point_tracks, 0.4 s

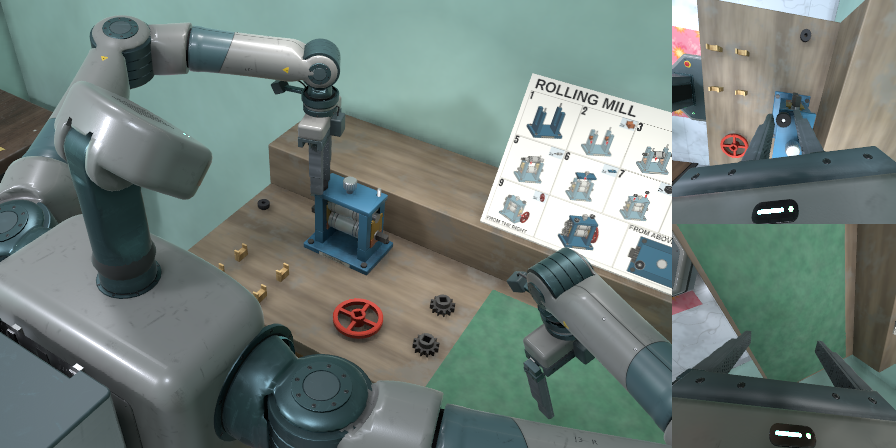R 377 249 1103, 32 67 67, 82 -55 16, 120. L -31 -85 1424, -1 77 64, 28 -61 74, 37. Base. Camera 1008, 1 -77 -64
0: (570.2, 339.5, 1.023)
1: (542.7, 409.6, 1.092)
2: (611.7, 356.9, 1.114)
10: (319.4, 129.4, 1.347)
11: (323.6, 172.5, 1.445)
12: (315.2, 188.6, 1.403)
base: (0.000, 0.000, 0.000)

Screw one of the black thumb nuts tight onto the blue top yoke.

0: (570.3, 339.5, 1.023)
1: (542.8, 409.6, 1.092)
2: (611.7, 356.9, 1.114)
10: (319.4, 129.4, 1.348)
11: (321.0, 177.6, 1.432)
12: (318.1, 183.2, 1.417)
